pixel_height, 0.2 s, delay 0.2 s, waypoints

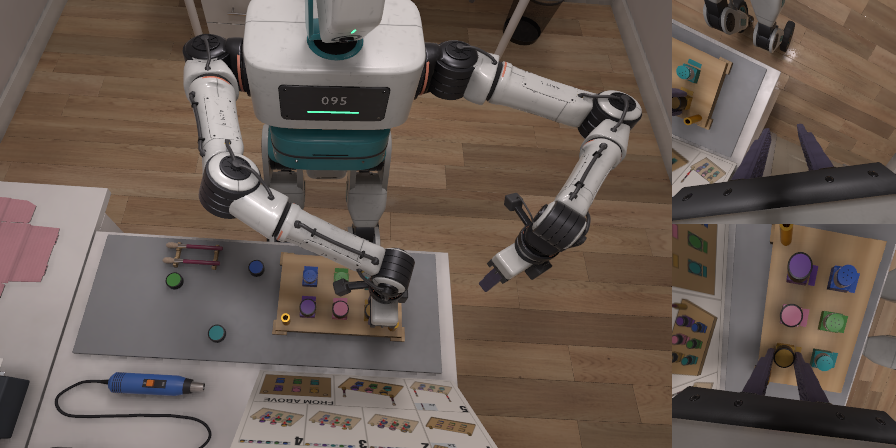R 128 937 242, 0 100 -1, 3 1 100, 37. L 380 859 294, 0 100 0, 86 0 51, 49. Base. Camera 989, 4 90 43, 100 -5 0

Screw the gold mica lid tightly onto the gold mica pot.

R372310052500501501512 L495277130500501500500 B500500500
